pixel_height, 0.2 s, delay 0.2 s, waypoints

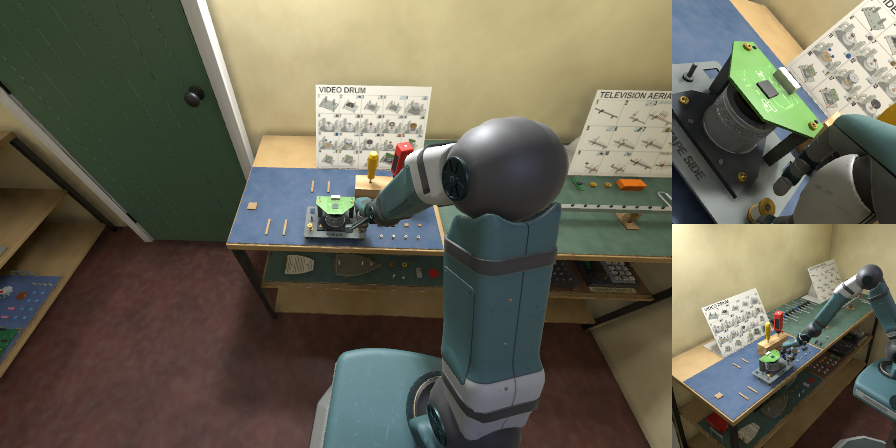R 78 670 506, -1 100 3, -19 -3 98, 11, tips 15 28 124, 15 65 125, 7 43 70. Base. Head 10 53. Camera 729, 0 80 60, 100 0 0

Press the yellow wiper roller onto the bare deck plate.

R364219077500501500501t500499500i500500500m499500501 B500500500 E499500
